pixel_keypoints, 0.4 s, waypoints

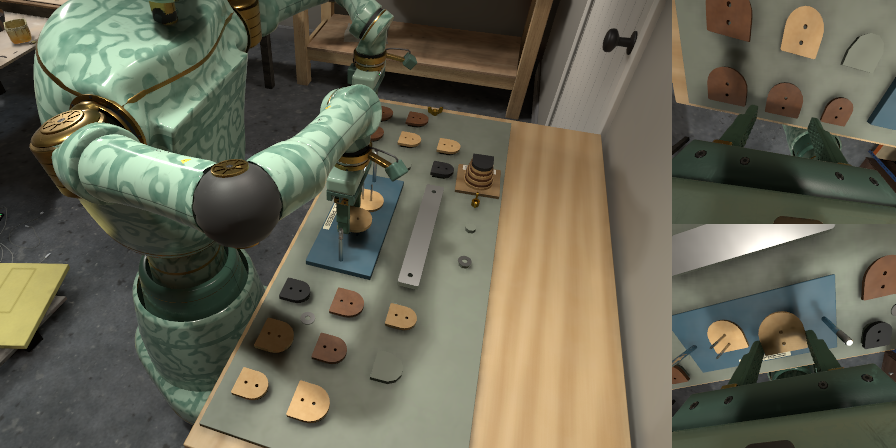R 24 -18 891, 1 72 70, -31 67 -68, 59. L 73 -252 1138, 1 71 70, -30 67 -68, 71. Base. Camera 686, 0 -71 -70

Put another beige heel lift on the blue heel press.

R513411508517471504507508511 L532263499525351500535321500 B500500500
